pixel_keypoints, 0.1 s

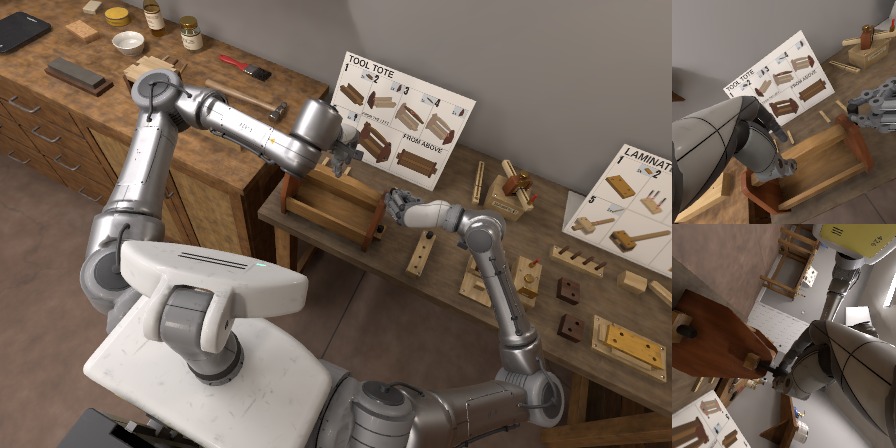R 146 -73 942, -39 -61 69, -92 28 -27, 5, tips 16 36 134, 17 66 135, 7 48 71, -11 45 64. L 18 -141 916, -5 57 82, -44 73 -53, 18, tips 15 -27 134, 17 -75 136, 7 -47 80, -11 -44 71. Base. Camera 1815, 10 -54 -84

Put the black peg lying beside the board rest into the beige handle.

R583499500561454499555457501t500504499i501495498m500500500r500500500 L526363495516424500521412495t500500500i500501500m500500500r500500500 B500500500
